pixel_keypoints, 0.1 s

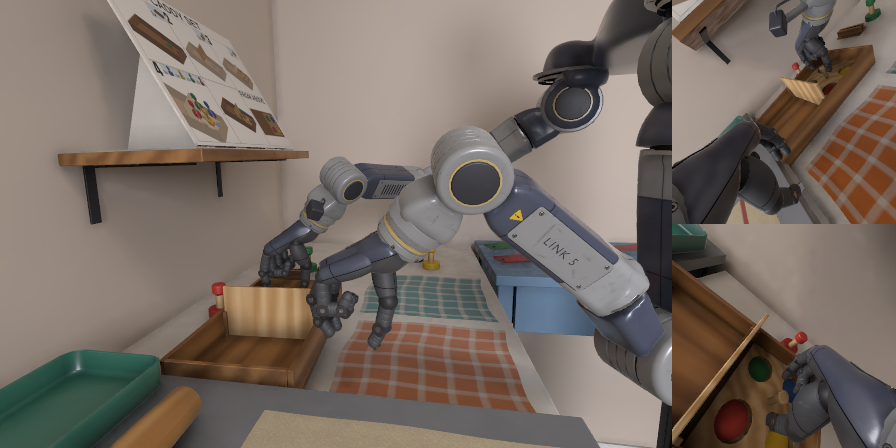R -97 125 748, 2 98 20, -98 -2 20, 32, tips 15 14 124, 15 79 125, 6 43 71, -10 40 63, -21 40 57. L 21 129 473, -6 97 23, 86 16 -48, 41, tips 15 -19 124, 23 -75 125, 6 -75 125, -10 -40 66, -22 -39 60. Base. Camera 1114, -3 -98 -17

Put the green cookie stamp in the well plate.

R446497500461589501438588500t500500500i500500500m500500502r500500502l500500502 L523515500541669497493645502t500500500i500500500m500500500r500500499l500500501 B500500500
